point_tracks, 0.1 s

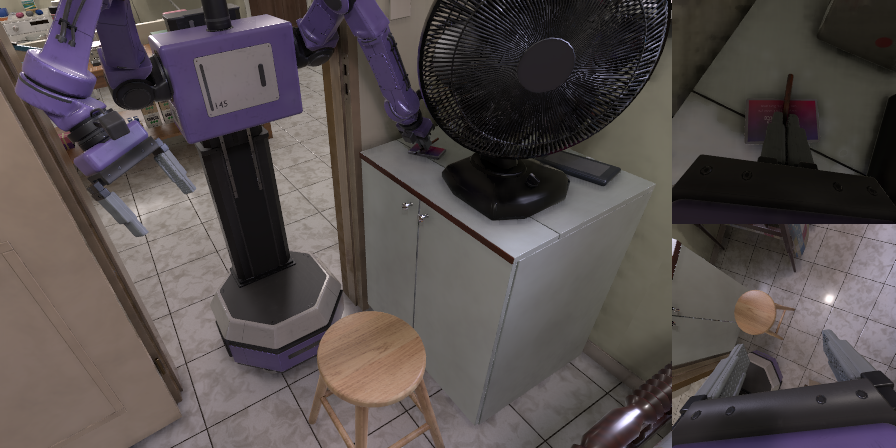R -266 -27 643, 49 75 44, -47 65 -60, 94. L 275 -248 1289, 47 35 81, 72 37 -58, 7. Camera 1397, -8 -80 -59
0: (104.8, 139.7, 0.590)
1: (186.9, 183.3, 0.677)
2: (133.7, 229.9, 0.608)
10: (411.5, 121.3, 1.192)
11: (427.8, 143.7, 1.281)
12: (420.4, 141.5, 1.297)

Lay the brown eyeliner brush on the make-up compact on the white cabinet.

0: (104.7, 139.7, 0.590)
1: (186.8, 183.4, 0.677)
2: (133.6, 229.9, 0.608)
10: (412.2, 123.2, 1.197)
11: (427.5, 145.2, 1.288)
12: (422.0, 143.5, 1.300)
